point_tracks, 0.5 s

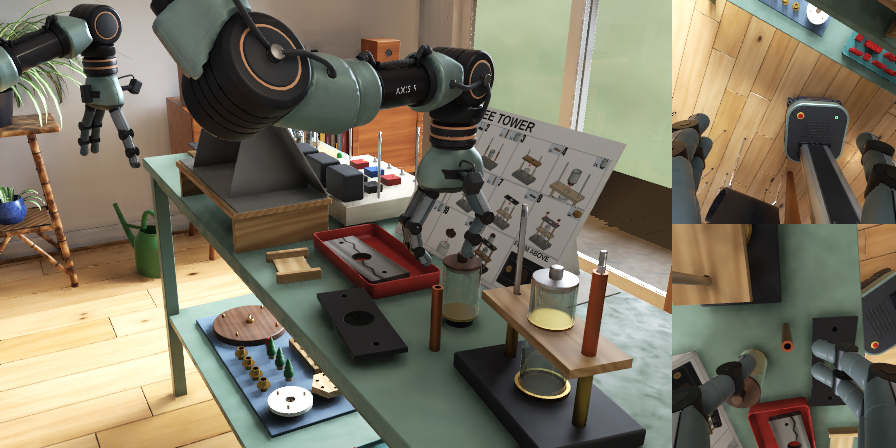R 150 35 935, 0 94 35, -96 10 -27, 49, tips 0 -34 145, 12 33 146, -12 33 146. L -425 -133 1290, 0 93 35, 77 23 -60, 126, tips 0 75 145, 12 -74 147, -12 -74 147. Base. Camera 525, 0 -93 -36
0: (450.0, 163.9, 0.892)
1: (467.5, 246.1, 0.944)
2: (421.0, 251.4, 0.925)
3: (0.000, -0.034, 0.145)
4: (0.012, 0.033, 0.146)
5: (-0.012, 0.033, 0.146)
10: (102.1, 88.4, 1.248)
11: (132.9, 158.9, 1.247)
12: (88.4, 146.2, 1.334)
13: (0.000, 0.075, 0.145)
14: (0.012, -0.074, 0.147)
15: (-0.012, -0.074, 0.147)
base: (0.000, 0.000, 0.000)

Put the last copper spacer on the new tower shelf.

0: (443.1, 210.9, 0.922)
1: (461.0, 287.8, 0.974)
2: (415.7, 294.2, 0.956)
3: (0.000, -0.033, 0.146)
4: (0.012, 0.032, 0.146)
10: (102.0, 88.4, 1.247)
11: (132.8, 158.9, 1.246)
12: (88.3, 146.2, 1.333)
